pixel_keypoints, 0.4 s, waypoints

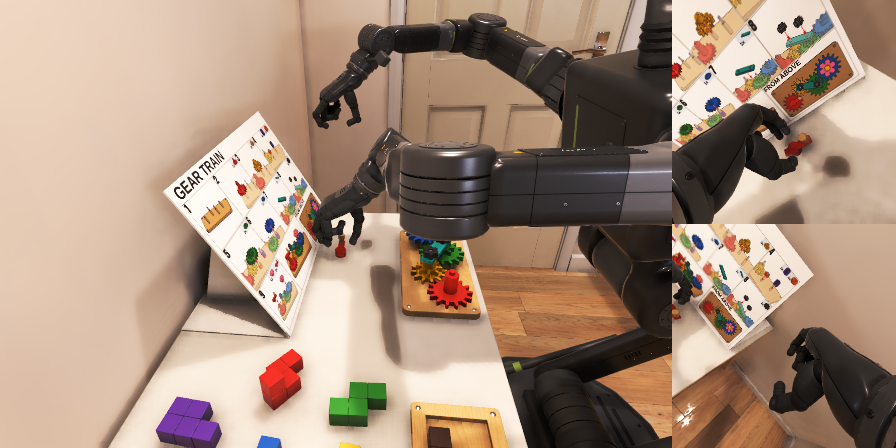R 5 -242 995, 4 87 50, -97 15 -19, 29, tips 16 17 107, 16 77 108, 6 44 74, -10 40 66, -21 39 60. L 10 31 829, 4 87 50, 99 2 -12, 36, tips 15 -21 124, 23 -72 125, 6 -72 125, -10 -40 66, -21 -39 59. Base. Camera 1235, -4 -86 -50

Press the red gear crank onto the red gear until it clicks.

R499283500t500500500i500500500m500500500r500500499l500500500 L501458514512533515496533512t500488500i500511500m500512500r500500500l500500500 B500500500
